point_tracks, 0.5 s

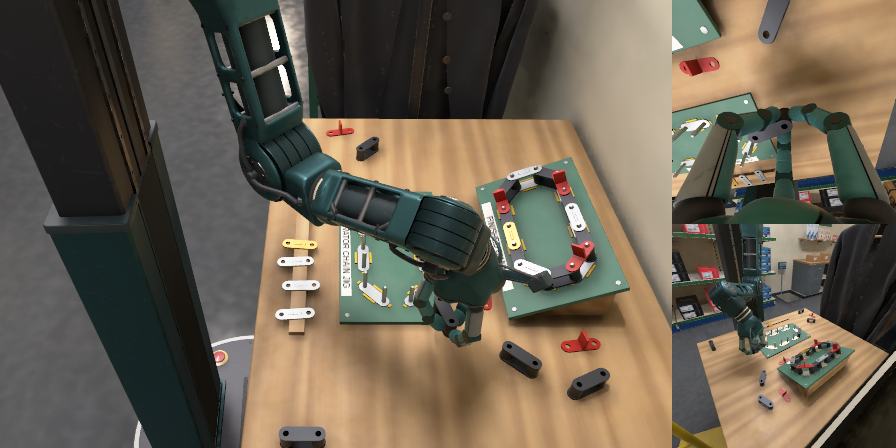R 160 139 820, -1 71 70, -70 50 -52, 13, tips 0 -14 151, 13 8 152, -13 7 152. Base. Camera 752, 1 -71 -70
0: (465.1, 265.9, 0.735)
1: (457.6, 316.4, 0.828)
2: (443.3, 330.3, 0.811)
3: (0.000, -0.014, 0.151)
4: (0.013, 0.008, 0.152)
5: (-0.013, 0.007, 0.152)
base: (0.000, 0.000, 0.000)

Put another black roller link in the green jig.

0: (448.7, 212.4, 0.803)
1: (441.7, 267.4, 0.891)
2: (431.6, 273.0, 0.883)
3: (0.000, -0.005, 0.147)
4: (0.001, 0.001, 0.145)
5: (0.000, 0.000, 0.144)
